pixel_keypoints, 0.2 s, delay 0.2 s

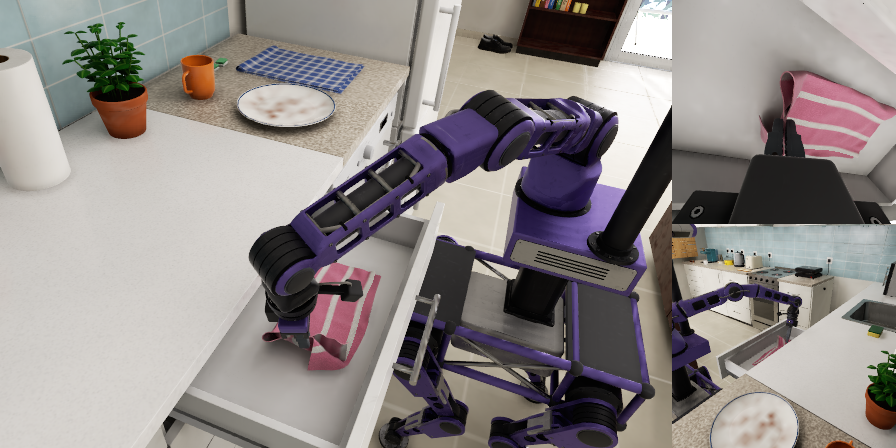R -52 185 772, 5 58 81, 2 -82 58, 3. Camera 1462, 6 -78 -63

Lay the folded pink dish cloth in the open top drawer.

R460610521465676511466661509
